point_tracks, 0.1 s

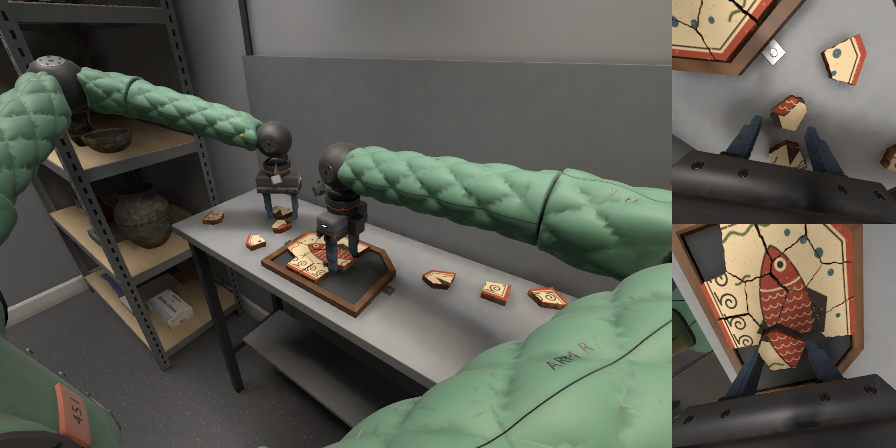R 17 73 698, 2 86 51, 64 -40 65, 59. L -148 -27 887, 2 86 51, -100 -3 8, 60. Base. Camera 1286, -2 -86 -51
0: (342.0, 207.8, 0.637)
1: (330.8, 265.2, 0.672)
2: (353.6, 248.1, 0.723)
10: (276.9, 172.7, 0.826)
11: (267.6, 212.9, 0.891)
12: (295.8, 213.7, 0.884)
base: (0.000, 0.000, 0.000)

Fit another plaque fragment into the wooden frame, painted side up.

0: (342.2, 208.6, 0.637)
1: (332.5, 264.6, 0.676)
2: (352.7, 249.5, 0.721)
10: (277.3, 174.0, 0.828)
11: (268.0, 214.1, 0.893)
12: (296.2, 214.8, 0.886)
